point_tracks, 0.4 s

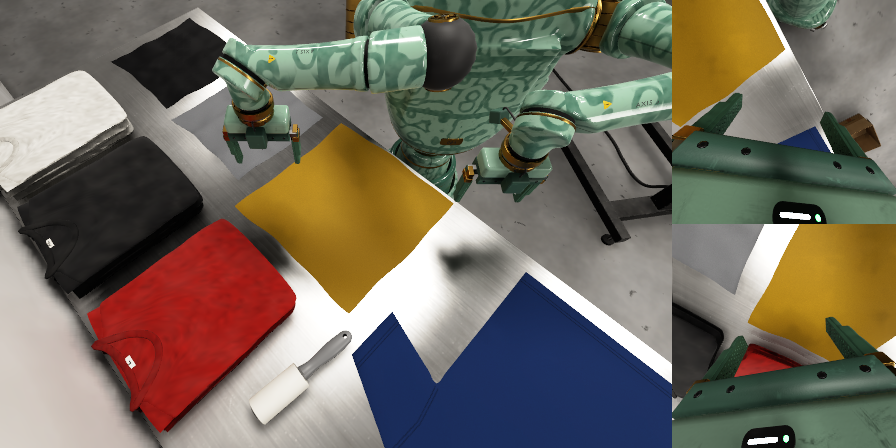R -141 -140 704, 0 45 89, 100 1 0, 110. L 304 -58 676, 0 44 90, 100 1 0, 110. Camera 727, 0 -45 -89
0: (255.1, 112.6, 0.597)
1: (236.0, 155.3, 0.704)
2: (298.5, 155.7, 0.704)
10: (516.3, 156.8, 0.568)
11: (520.0, 194.3, 0.675)
12: (454.8, 193.9, 0.676)

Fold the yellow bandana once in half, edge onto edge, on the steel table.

0: (258.7, 124.1, 0.624)
1: (239.7, 163.5, 0.731)
2: (299.9, 163.9, 0.731)
10: (508.3, 166.0, 0.594)
11: (513.3, 201.0, 0.701)
12: (450.5, 200.7, 0.702)
